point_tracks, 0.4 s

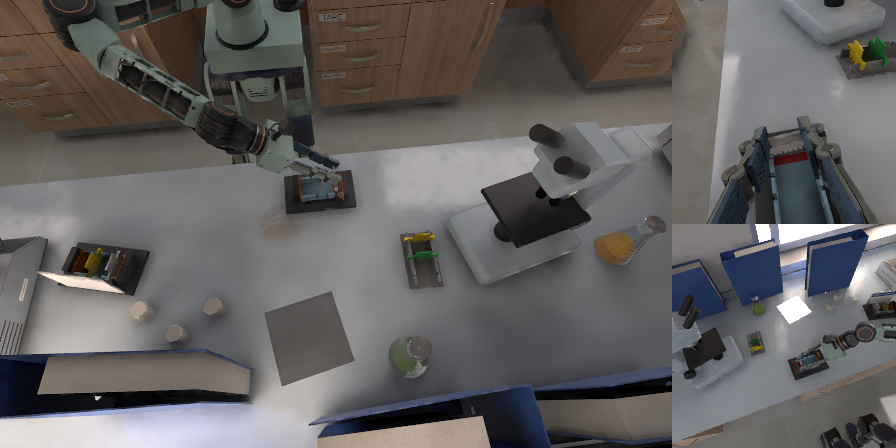R -13 -130 886, 81 25 54, 11 83 -55, 35. Base. Camera 831, -1 -44 -90
0: (285.9, 151.3, 0.822)
1: (328.6, 160.7, 0.901)
2: (330.8, 177.7, 0.871)
base: (0.000, 0.000, 0.000)

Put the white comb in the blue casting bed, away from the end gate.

0: (286.1, 152.0, 0.824)
1: (328.8, 162.8, 0.901)
2: (330.6, 176.9, 0.876)
